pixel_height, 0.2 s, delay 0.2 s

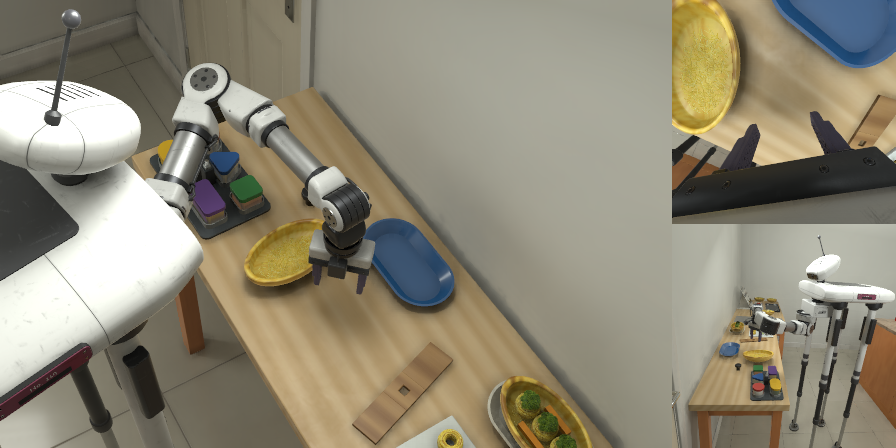R 66 1313 877, 0 100 0, 98 0 -22, 71. Base. Camera 1418, 4 79 61, 100 -5 0

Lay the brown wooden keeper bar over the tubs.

R369317104500526499506 B500500500
